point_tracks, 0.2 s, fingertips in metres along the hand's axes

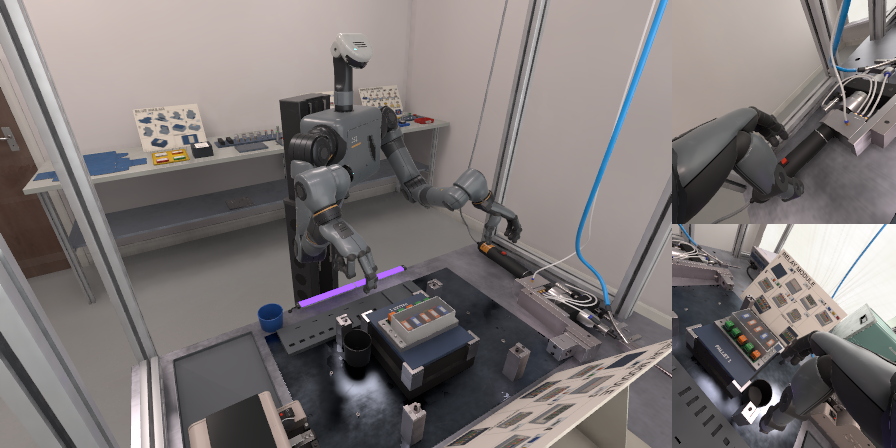R 39 117 784, 3 88 47, 68 33 -66, 88, tips 17 -6 124, 28 99 125, 6 99 124, -13 40 67. L 522 48 1083, 9 91 39, -99 14 -8, 62, tips 17 -7 123, 27 -86 124, 6 -86 124, -16 -86 121. Base. Camera 692, -3 -88 -47
0: (352.0, 228.0, 0.727)
1: (336.2, 264.2, 0.819)
2: (369.8, 284.5, 0.748)
3 thumb: (0.017, -0.006, 0.124)
4 index: (0.028, 0.099, 0.125)
5 middle: (0.006, 0.099, 0.124)
6 ring: (-0.013, 0.040, 0.067)
10: (503.7, 202.5, 1.036)
11: (487.6, 239.9, 1.080)
12: (512.3, 236.2, 1.087)
13 thumb: (0.017, -0.007, 0.123)
14 index: (0.027, -0.086, 0.124)
15 middle: (0.006, -0.086, 0.124)
16 ring: (-0.016, -0.086, 0.121)
base: (0.000, 0.000, 0.000)

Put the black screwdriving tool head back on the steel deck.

0: (352.2, 227.9, 0.727)
1: (336.4, 264.1, 0.819)
2: (369.9, 284.3, 0.748)
3 thumb: (0.017, -0.006, 0.123)
4 index: (0.028, 0.099, 0.124)
10: (492.7, 199.2, 1.040)
11: (475.0, 235.1, 1.092)
12: (501.5, 233.7, 1.088)
16 ring: (-0.016, -0.087, 0.121)
